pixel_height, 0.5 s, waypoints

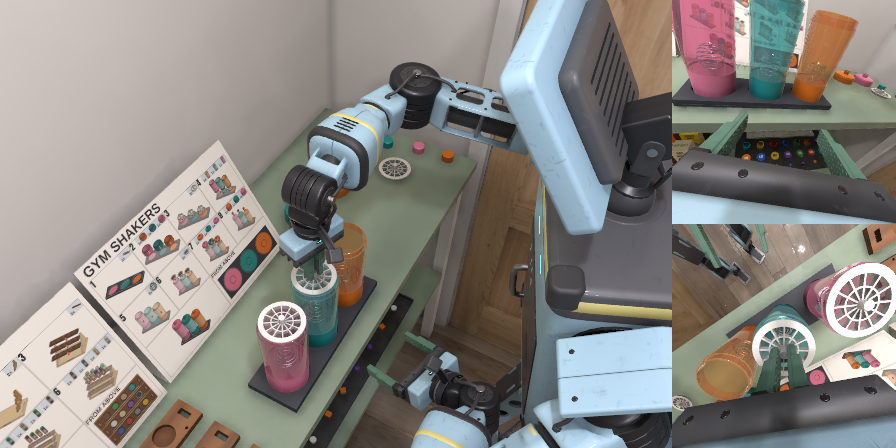R -43 890 698, 0 100 0, -74 0 -67, 10. L 109 1045 611, -65 31 69, 73 0 69, 96. Base. Camera 1106, 0 74 68, 100 0 0

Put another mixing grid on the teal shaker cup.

R313272209500500500522 L392354061 B500500500
